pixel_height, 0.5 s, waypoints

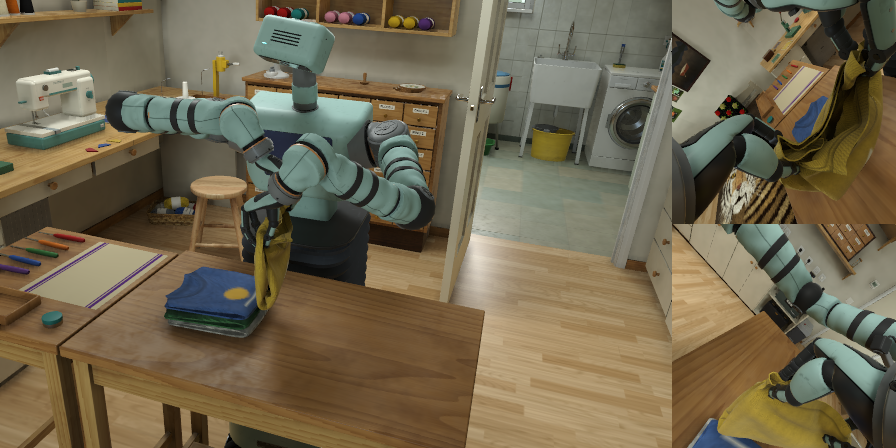R -83 452 1117, 0 100 0, 96 0 -29, 1, tips 11 28 105, 14 41 105, 4 43 106. L -119 469 983, 0 100 0, 96 0 -29, 0, tips 12 -28 105, 22 -40 105, 4 -41 106. Base. Camera 689, 2 40 92, 100 -5 0

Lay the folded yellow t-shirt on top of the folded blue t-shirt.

R219235149491494468499t503518494i502490496m500495497 L194268140496459465499t503480493i494510495m500507496 B500500500
